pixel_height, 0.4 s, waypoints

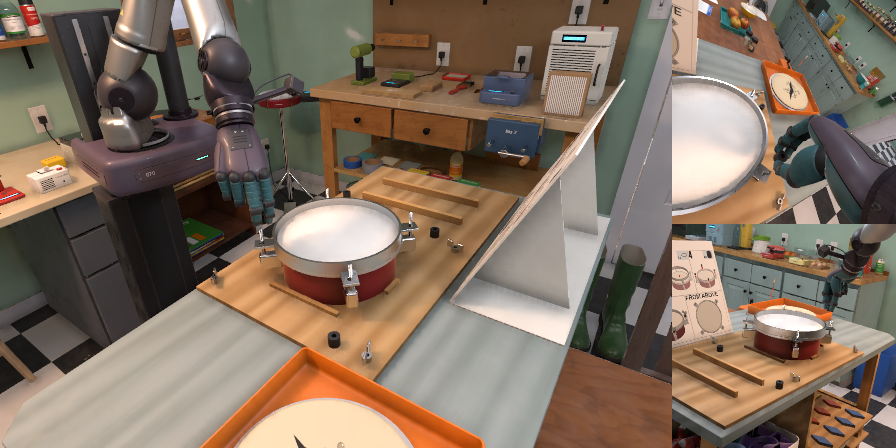R -133 324 605, 0 100 0, 26 0 -97, 8, tips 15 35 124, 24 59 125, 5 59 125, -10 43 56, -22 41 51. Base. Camera 469, -2 50 87, 100 5 0

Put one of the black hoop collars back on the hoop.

R258214133500514500492t501511497i499493498m500495498r500500500l501500501 B500500500
